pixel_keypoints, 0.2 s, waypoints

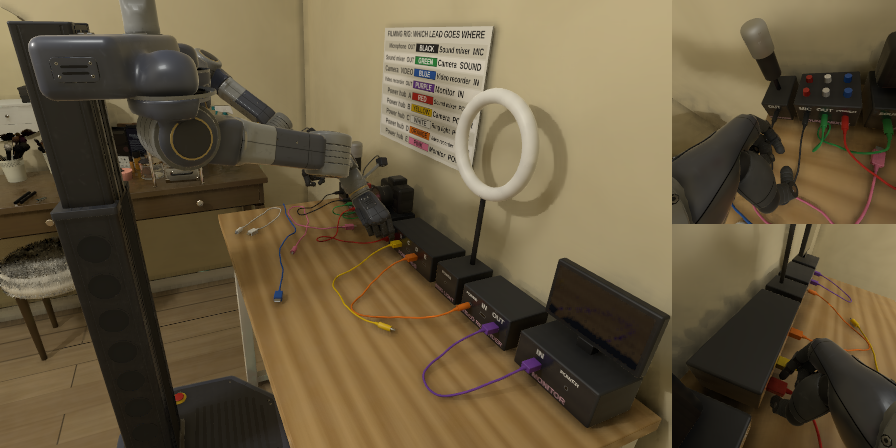R 145 32 1153, 35 77 53, 36 41 -83, 13, tips 14 27 124, 15 67 126, 7 42 67, -10 41 59, -22 40 54. L -63 -123 1359, 19 97 18, -54 25 -80, 9, tips 17 -29 107, 18 -64 108, 6 -44 74, -10 -40 66, -21 -39 59. Base. Camera 567, 0 -91 -43

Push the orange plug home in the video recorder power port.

R537465500546511503554520497t500500500i500500500m500500503r499501504l500499504 L473390500479445503482442497t500500500i500500500m500500500r500500500l500500500
